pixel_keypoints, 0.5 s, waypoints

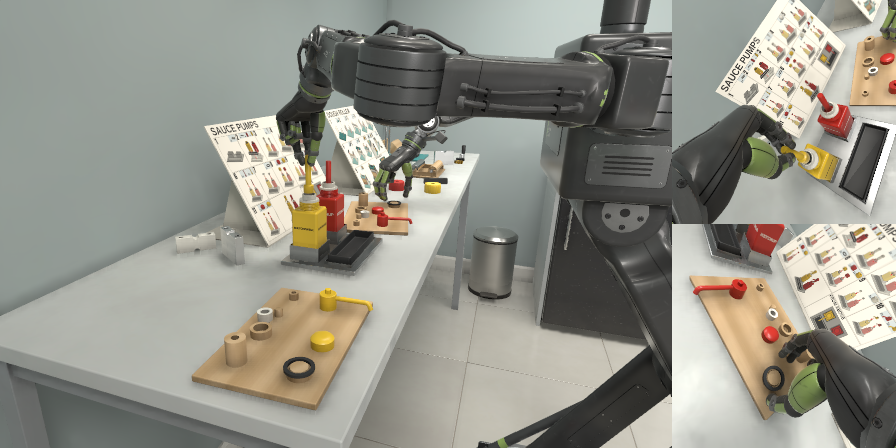R 169 -85 1325, 0 95 31, -92 12 -37, 57, tips 15 11 124, 24 82 125, 6 83 125, -10 40 66, -22 39 60. L -55 -129 904, 1 95 31, 54 26 -80, 2, tips 15 -36 124, 24 -53 126, 6 -54 126, -10 -43 56, -22 -42 51. Base. Camera 372, 0 -95 -31

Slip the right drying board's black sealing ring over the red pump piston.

R559402505567462503546466506t500503500i499499500m501499500r500500500l500500499 L470316504474411507470409502t501489497i498505498m500506497r500500500l500500500 B500500500
